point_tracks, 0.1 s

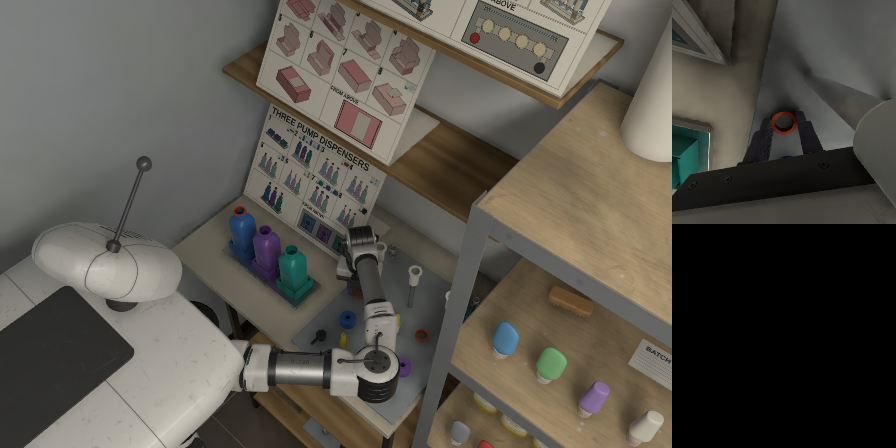R 61 179 1658, 1 63 78, 98 16 -14, 33. Base. Camera 1423, -1 -63 -78
0: (358.8, 264.3, 1.565)
1: (348.3, 288.8, 1.662)
2: (367.9, 292.2, 1.654)
base: (0.000, 0.000, 0.000)

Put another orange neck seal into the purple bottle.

0: (356.1, 259.5, 1.546)
1: (347.9, 284.2, 1.644)
2: (363.9, 287.2, 1.637)
